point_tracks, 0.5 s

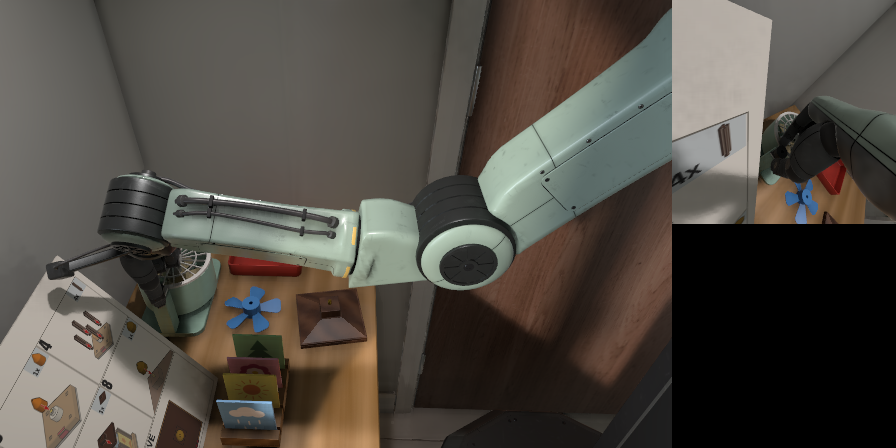R -274 95 753, 0 76 65, -39 -60 70, 13, tips 19 34 149, 21 78 150, 8 52 89, -13 49 80. Base. Camera 1426, 0 -76 -65
0: (133.8, 226.0, 0.675)
1: (156.2, 293.2, 0.742)
2: (153.2, 278.4, 0.765)
3: (0.019, 0.034, 0.149)
4: (0.021, 0.078, 0.150)
5: (0.008, 0.052, 0.089)
6: (-0.013, 0.049, 0.080)
base: (0.000, 0.000, 0.000)

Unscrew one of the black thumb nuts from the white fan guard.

0: (134.1, 226.3, 0.675)
1: (155.5, 293.7, 0.742)
2: (154.4, 278.4, 0.765)
4: (0.020, 0.080, 0.150)
6: (-0.013, 0.049, 0.079)
